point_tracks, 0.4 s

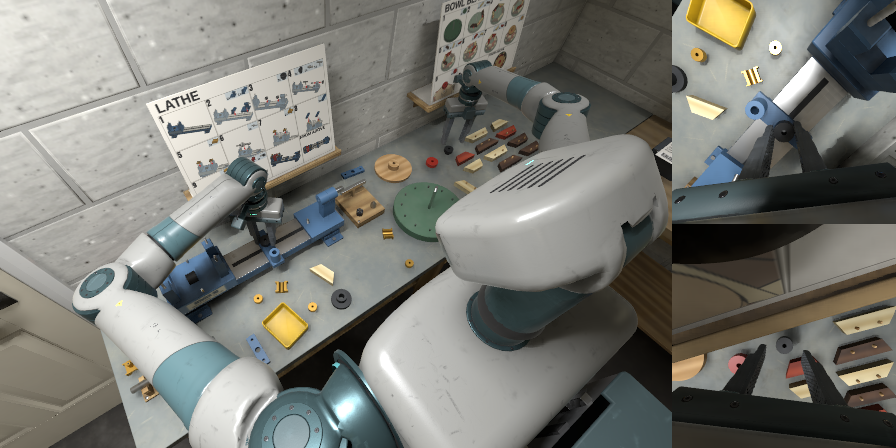R 429 -310 1275, -2 58 81, 99 -12 11, 59. L -199 44 978, -1 57 82, -100 -7 4, 33. Base. Camera 926, 1 -58 -82
0: (462.2, 111.0, 1.177)
1: (441.5, 139.6, 1.270)
2: (462.0, 137.6, 1.279)
10: (256.9, 213.3, 0.880)
11: (255.1, 238.0, 0.979)
12: (273.6, 239.4, 0.977)
base: (0.000, 0.000, 0.000)

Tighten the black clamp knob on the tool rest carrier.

10: (256.9, 213.1, 0.879)
11: (251.9, 237.9, 0.979)
12: (276.8, 239.3, 0.977)
